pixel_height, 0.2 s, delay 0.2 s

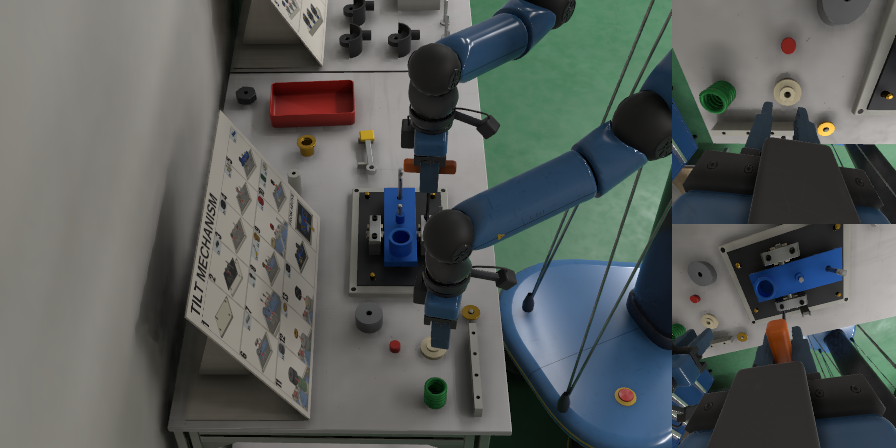R 107 1100 1102, 0 100 0, 10 0 99, 21. L 118 1229 893, 0 100 0, 22 0 97, 30. Base. Camera 1286, -3 74 68, 100 4 0

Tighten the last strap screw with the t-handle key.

R428174186500403500489 L441330057 B500500500
